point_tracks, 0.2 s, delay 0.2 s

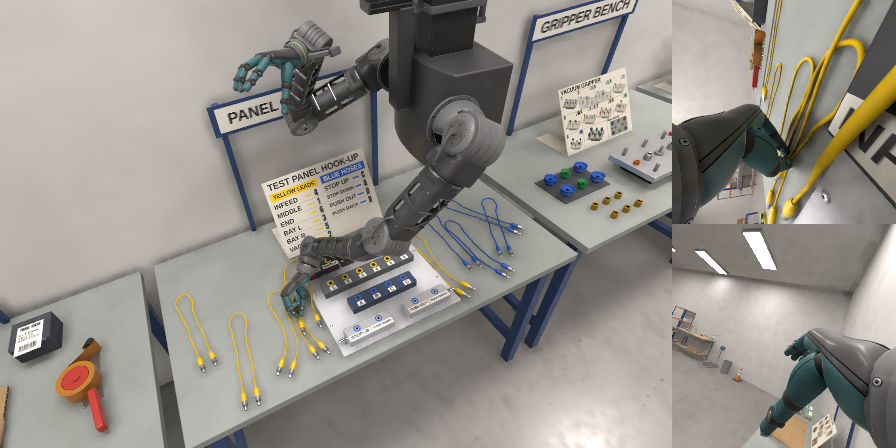R -151 -272 863, -24 97 -6, -59 -19 -78, 96, tips 15 -12 123, 21 106 124, 4 106 125, -13 107 122. L -124 297 1314, 26 97 2, 94 -26 23, 0, tips 14 -38 124, 17 -53 124, 6 -44 69, -10 -40 61. Base. Camera 1109, -9 -73 -68
0: (278.9, 45.5, 0.870)
1: (283.7, 108.8, 0.908)
2: (244.7, 85.1, 0.818)
3: (0.015, -0.012, 0.123)
4: (0.021, 0.106, 0.124)
5: (0.004, 0.106, 0.125)
6: (-0.013, 0.107, 0.122)
10: (287.8, 277.9, 1.311)
11: (300.2, 311.9, 1.316)
12: (294.4, 313.8, 1.311)
13: (0.014, -0.038, 0.124)
14: (0.017, -0.053, 0.124)
15: (0.006, -0.044, 0.069)
16: (-0.010, -0.040, 0.061)
base: (0.000, 0.000, 0.000)

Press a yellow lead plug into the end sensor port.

0: (279.0, 45.5, 0.870)
1: (283.7, 108.8, 0.909)
2: (244.7, 85.2, 0.818)
10: (288.3, 280.6, 1.304)
11: (302.4, 314.3, 1.310)
12: (294.3, 317.0, 1.304)
13: (0.015, -0.028, 0.125)
14: (0.015, -0.065, 0.125)
15: (0.007, -0.043, 0.073)
16: (-0.010, -0.040, 0.066)
